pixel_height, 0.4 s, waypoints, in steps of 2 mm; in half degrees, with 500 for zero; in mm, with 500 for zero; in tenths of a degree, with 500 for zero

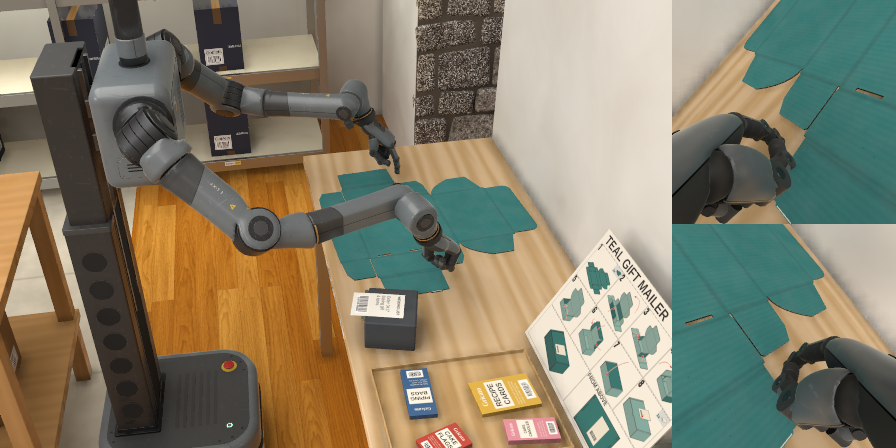R 198 1185 1476, -15 99 -8, 83 17 53, 0, tips 36 78 95, 30 110 120, 6 40 65, -13 38 59. L 84 1184 1983, -18 98 3, -98 -19 11, 0, tips 35 -77 95, 29 -110 121, 6 -40 65, -13 -37 59. Base. Camera 2021, -2 57 82, 100 3 0

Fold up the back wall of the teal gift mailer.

R432280406500500500500t500500500i500500500m500500501r500500500 L375169408500500500500t500499499m500500501r500501501 B500500500
